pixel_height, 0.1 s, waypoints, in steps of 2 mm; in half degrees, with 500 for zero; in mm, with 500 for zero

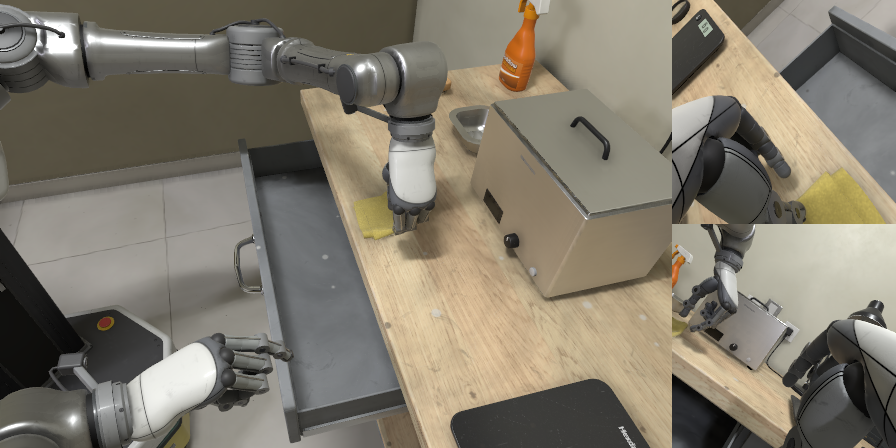R -91 536 266, 61 74 27, 68 -67 29, 43, tips 12 10 134, 16 91 136, 7 48 80, -11 43 71. L 94 560 553, -3 95 30, -14 -30 95, 14, tips 15 -30 135, 16 -72 136, 6 -47 80, -11 -43 71. Camera 1494, 0 72 69, 100 0 0

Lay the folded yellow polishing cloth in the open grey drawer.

R259375478500500500499t501500500i500500500m500499500r500500500 L393210471473490497501t500501500i499500500m500500500r500500500
